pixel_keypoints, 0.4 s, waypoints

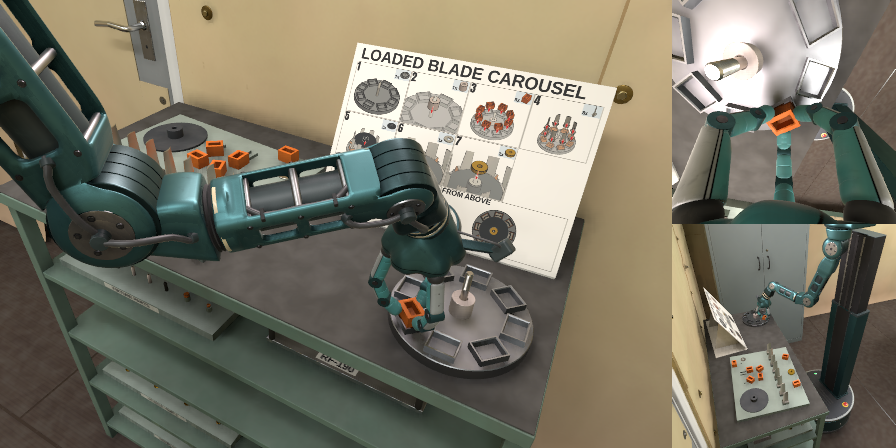R 102 112 658, -2 80 60, -68 43 -59, 26, tips 0 -22 152, 19 11 152, -18 11 152. Base. Camera 523, 4 -80 -59

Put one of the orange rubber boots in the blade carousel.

R585522503582617496567636510t500509496i489494495m512492493 B500500500
